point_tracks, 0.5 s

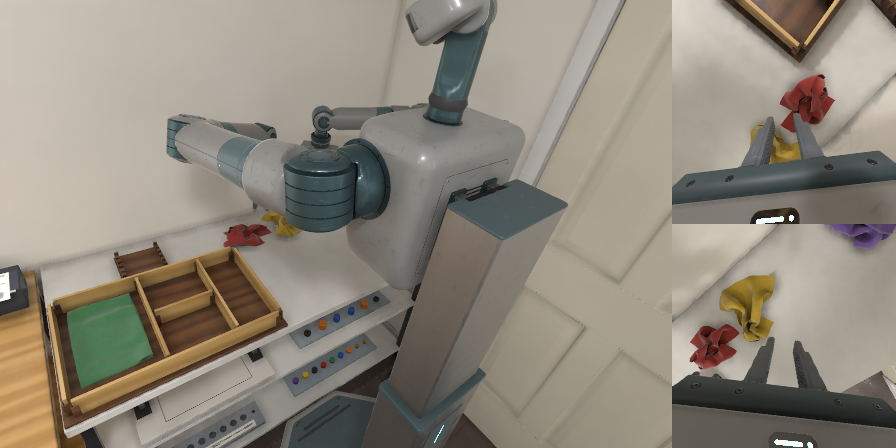R -75 -138 1366, -12 82 56, 98 18 -5, 34. L -262 -63 1296, -13 82 55, -98 -18 4, 34. Base. Camera 855, 12 -82 -56
0: (318.0, 156.1, 1.299)
1: (307.7, 184.6, 1.368)
2: (322.1, 187.1, 1.365)
10: (261.1, 174.5, 1.230)
11: (253.2, 203.6, 1.298)
12: (268.1, 206.4, 1.295)
base: (0.000, 0.000, 0.000)

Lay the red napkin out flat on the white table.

0: (316.4, 168.6, 1.326)
1: (306.5, 195.9, 1.395)
2: (320.6, 198.4, 1.392)
10: (260.9, 187.4, 1.257)
11: (253.0, 215.2, 1.325)
12: (267.7, 218.0, 1.323)
